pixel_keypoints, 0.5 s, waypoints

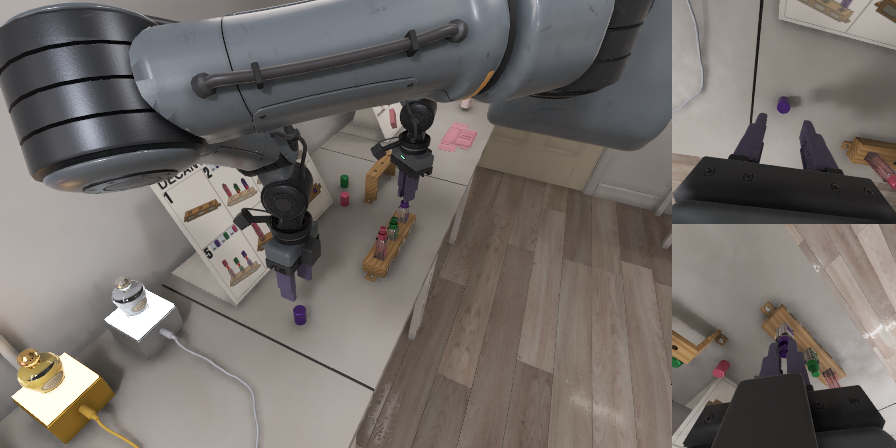R 173 -75 919, 0 77 64, 50 55 -67, 12. L -73 109 693, 0 77 64, 46 -57 68, 46. Camera 1440, 0 -77 -64

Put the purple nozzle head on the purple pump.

R574389499565450497571458502 L455514500
